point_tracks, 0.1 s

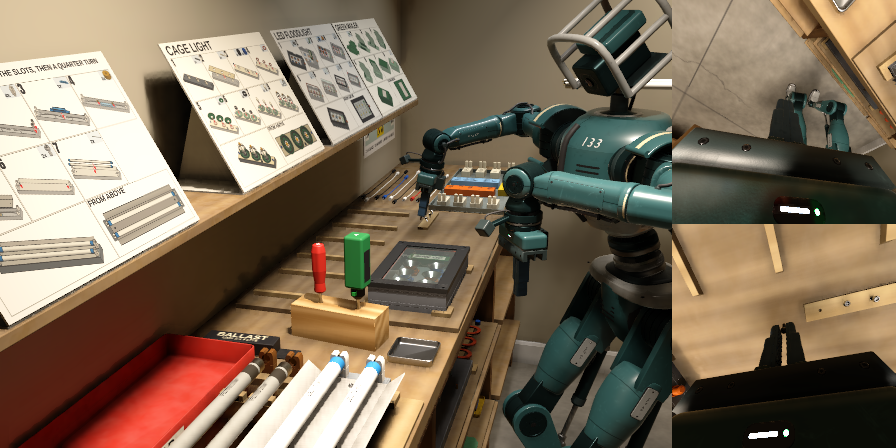R 248 -36 2173, -15 93 34, 33 -28 90, 8. L 346 122 1423, 3 96 28, -19 -27 94, 0. Base. Camera 675, -2 -96 -29
0: (429.5, 170.6, 2.132)
1: (420.4, 211.7, 2.160)
2: (422.6, 209.1, 2.186)
10: (521.6, 226.7, 1.389)
11: (517.0, 286.0, 1.432)
12: (521.5, 289.7, 1.413)
base: (0.000, 0.000, 0.000)

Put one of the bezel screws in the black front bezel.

0: (423.5, 168.9, 2.070)
1: (415.7, 211.2, 2.100)
2: (417.3, 209.4, 2.119)
10: (521.6, 226.7, 1.389)
11: (517.0, 286.0, 1.432)
12: (521.5, 289.8, 1.413)
